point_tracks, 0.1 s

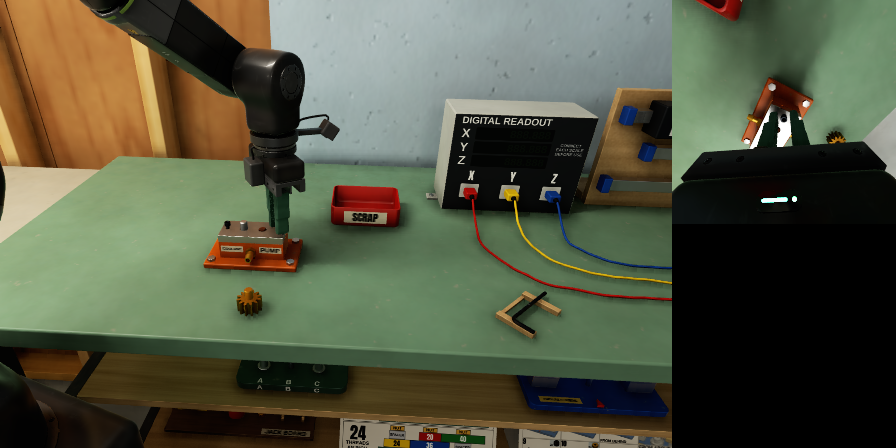R -92 -3 711, -2 87 49, 48 44 -76, 17. Camera 415, 2 -87 -49
0: (274.0, 150.5, 0.652)
1: (273.5, 216.6, 0.724)
2: (282.1, 226.4, 0.697)

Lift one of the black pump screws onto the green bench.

0: (274.1, 150.5, 0.652)
1: (273.7, 217.0, 0.723)
2: (281.7, 226.0, 0.698)
